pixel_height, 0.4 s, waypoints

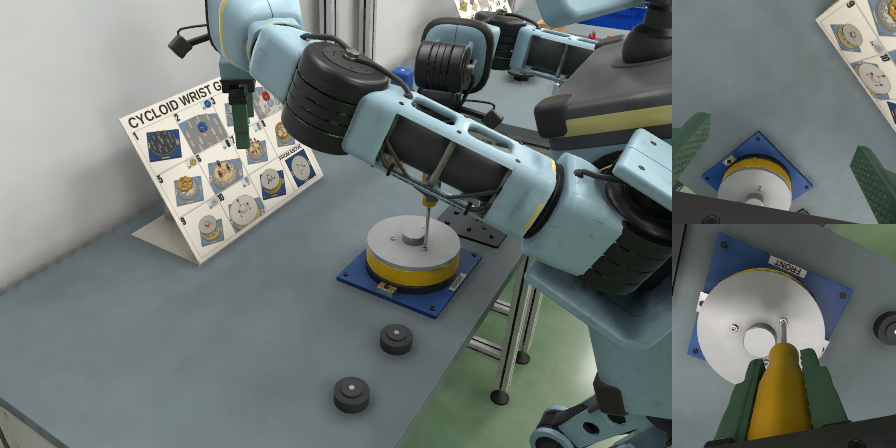R 155 496 872, 0 100 0, 4 0 -100, 27. L -145 387 890, 0 100 0, -7 0 100, 110. Base. Camera 688, 0 54 84, 100 0 0

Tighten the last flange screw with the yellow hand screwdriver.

R429188193500411499474 L244123302 B499500500
